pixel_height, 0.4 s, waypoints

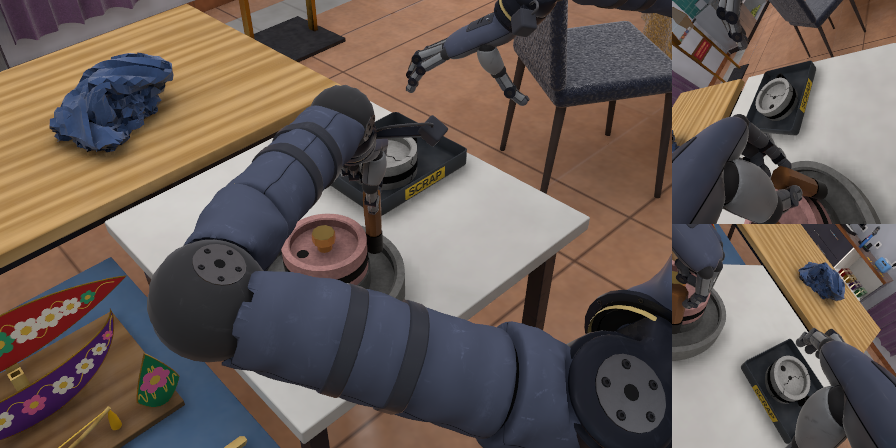R 151 544 910, 0 100 0, -93 0 38, 96, tips 15 -36 107, 21 129 107, 4 130 108, -13 131 104, -31 125 84. L 6 607 771, 0 100 0, -16 0 -99, 8, tips 16 -30 124, 16 -62 125, 7 -44 69, -10 -40 61, -21 -39 55. Camera 785, -5 65 76, 100 8 0

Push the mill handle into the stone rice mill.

R464099242t500500500i499500499m500500500r500499501l500500500 L373196180500500500492t505461480i508539478m500500495r500499495l500499497
